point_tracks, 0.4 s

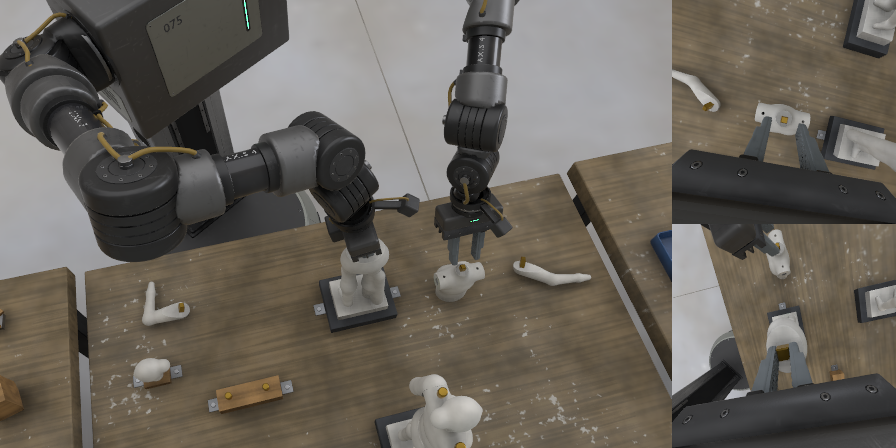R 49 35 970, 19 41 89, 24 86 -45, 16. L 244 58 1096, 8 75 66, -96 22 -14, 34. Base. Camera 1149, 2 -46 -89
0: (352.7, 213.4, 0.863)
1: (361.2, 234.6, 0.978)
2: (366.8, 253.3, 0.962)
10: (468.3, 205.1, 1.017)
11: (450.3, 257.1, 1.092)
12: (476.9, 250.5, 1.100)
base: (0.000, 0.000, 0.000)

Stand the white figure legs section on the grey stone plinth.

0: (352.0, 213.7, 0.865)
1: (361.4, 237.1, 0.979)
2: (365.7, 251.3, 0.966)
10: (468.1, 204.7, 1.017)
11: (450.1, 256.7, 1.092)
12: (476.7, 250.2, 1.100)
